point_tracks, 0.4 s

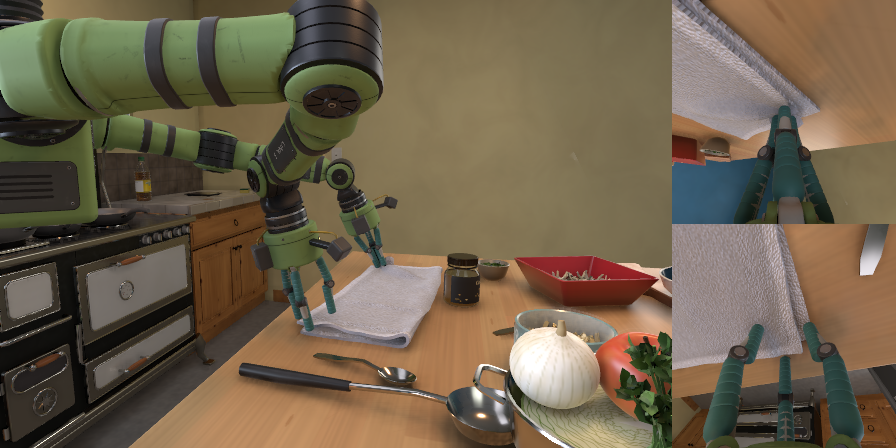R -38 143 697, 23 95 22, -12 25 -96, 51. L 103 89 1040, 41 88 24, -77 19 61, 4. Camera 271, 0 -99 -15
0: (292.1, 241.8, 0.671)
1: (315.1, 302.9, 0.731)
2: (307.2, 322.9, 0.663)
10: (358.6, 215.8, 1.011)
11: (374.3, 261.1, 1.047)
12: (382.6, 259.7, 1.032)

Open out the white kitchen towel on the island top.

0: (289.8, 242.2, 0.681)
1: (314.3, 304.5, 0.734)
2: (306.5, 322.1, 0.666)
10: (358.7, 215.9, 1.011)
11: (374.9, 261.1, 1.046)
12: (381.9, 260.0, 1.034)
